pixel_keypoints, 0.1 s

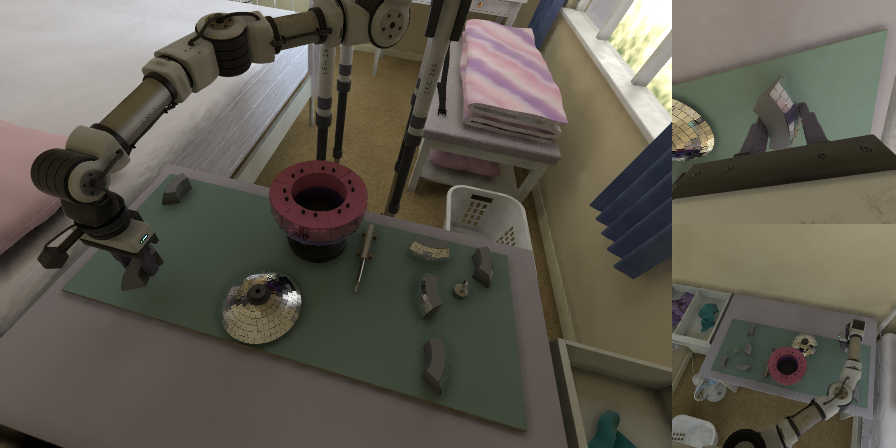R -374 79 597, -7 65 76, -96 -24 12, 40. Base. Camera 604, 7 -64 -76

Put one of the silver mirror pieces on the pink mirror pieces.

R277474449323544460295537453 B500500500
